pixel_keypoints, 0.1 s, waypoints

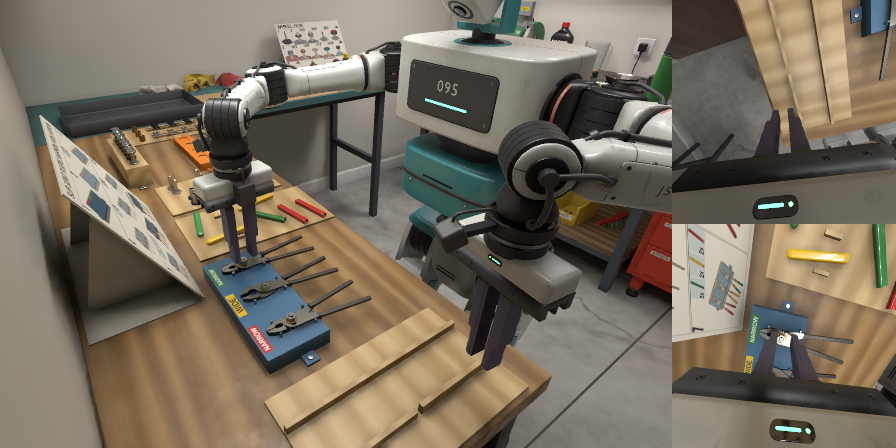R -176 54 785, -1 85 53, 77 -33 55, 24. L 187 160 519, 0 85 53, -47 -47 75, 15. Base. Camera 521, 1 -85 -53

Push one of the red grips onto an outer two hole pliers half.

R411423551406512545429499549 L667576501636673501656702501 B500500500
